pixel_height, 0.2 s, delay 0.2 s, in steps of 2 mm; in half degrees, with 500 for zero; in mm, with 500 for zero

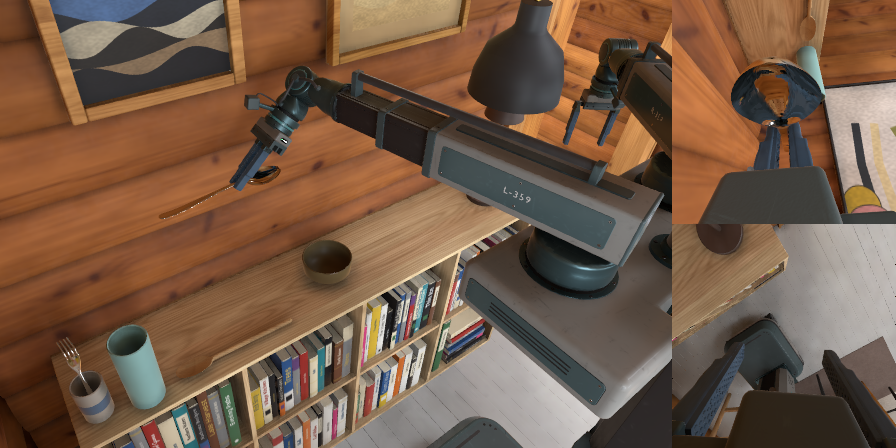R 678 679 1171, 0 100 0, 100 0 -5, 80. L -187 610 850, -58 71 -40, 57 0 -82, 8. Camera 1893, 2 64 76, 100 -2 0

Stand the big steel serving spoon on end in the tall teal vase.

R583139607 L226187641517486510492
